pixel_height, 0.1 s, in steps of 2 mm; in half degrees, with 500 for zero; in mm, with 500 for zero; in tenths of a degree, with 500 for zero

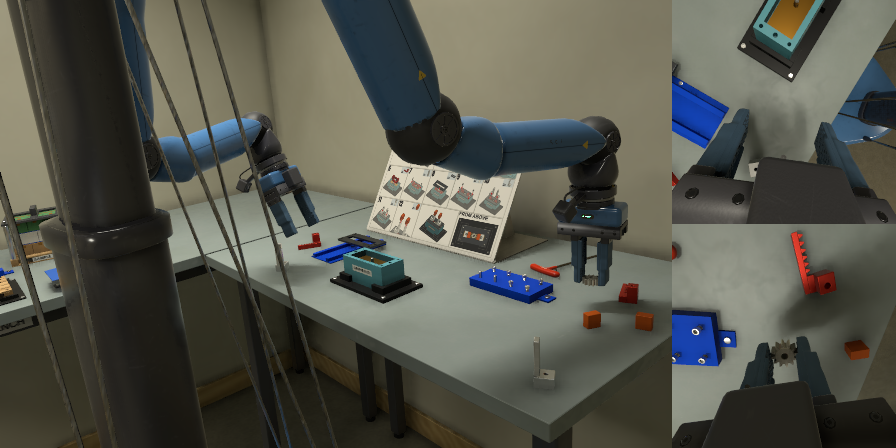R 385 378 887, 0 100 0, 78 0 -63, 27. L -107 320 1164, 34 91 -22, -53 0 -85, 70. Base. Camera 1238, -3 27 96, 99 10 0

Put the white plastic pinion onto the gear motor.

R569265437500502500495 L300224459500500500500 B500500500
